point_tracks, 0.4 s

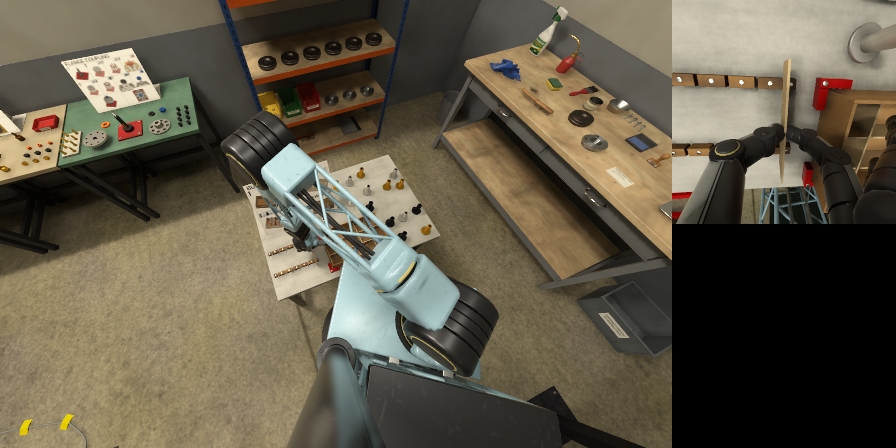R -129 118 1135, 8 39 92, 93 -37 8, 0, tips 0 -10 175, 30 126 155, 0 9 177, -30 126 156. Base. Head 13 65. Camera 1136, 0 -43 -90
0: (304.6, 238.4, 1.025)
1: (307.6, 247.0, 1.134)
2: (311.3, 245.5, 1.135)
3: (0.000, -0.010, 0.175)
4: (0.030, 0.126, 0.155)
5: (0.000, 0.009, 0.177)
6: (-0.030, 0.126, 0.156)
base: (0.000, 0.000, 0.000)
head: (0.222, 1.131)

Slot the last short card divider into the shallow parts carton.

0: (302.7, 232.8, 0.971)
1: (306.0, 242.4, 1.080)
2: (309.9, 240.8, 1.081)
3: (0.000, 0.015, 0.161)
5: (0.000, -0.030, 0.153)
6: (-0.030, 0.127, 0.156)
